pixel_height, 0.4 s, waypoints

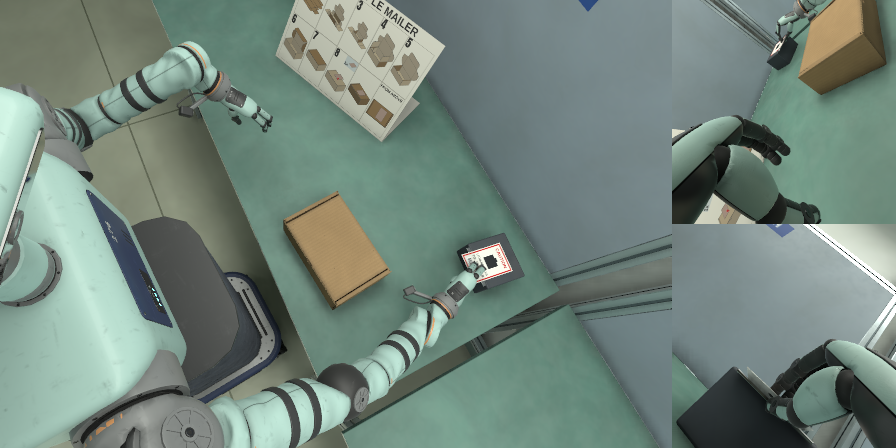R 447 892 210, 62 57 54, 43 -82 37, 0, tips 13 36 104, 18 48 105, 3 48 105. L -101 834 538, 15 99 9, -96 12 24, 54, tips 13 -6 104, 18 -73 105, 3 -72 105. Base. Camera 971, 12 94 33, 99 -12 0

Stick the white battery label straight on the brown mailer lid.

R470268078500500500500t501508497i500492497m501494498 L251123138500500500501t500500500i500500500m500501500 B500500500
